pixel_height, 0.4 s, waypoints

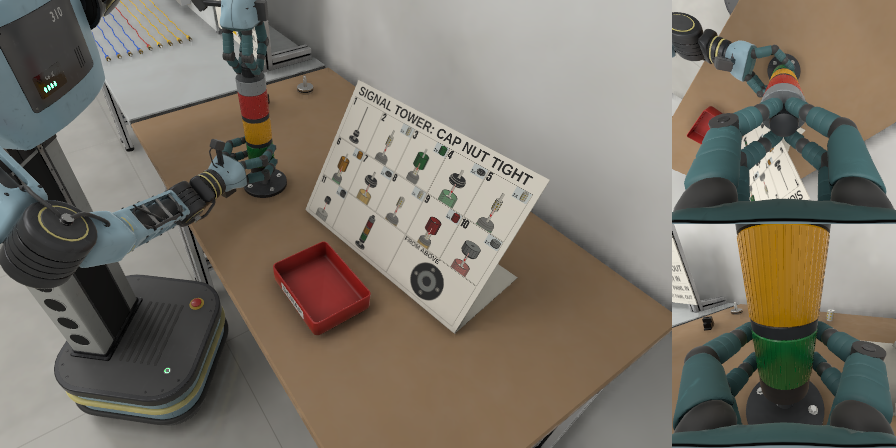R -171 595 851, 59 0 81, 81 0 -59, 49, tips 19 -32 130, 19 33 131, -19 33 131, -19 -32 131. L -170 397 852, 0 100 0, 25 0 97, 1, tips 19 9 129, 19 -9 130, -19 -8 129, -19 8 129. Base. Camera 691, 0 70 72, 100 0 0

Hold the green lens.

R259150097500500500485t500533488i500450473m500450474r500549474 L248064296500517500520t499509502i500490501m500490502r500512503 B500500500
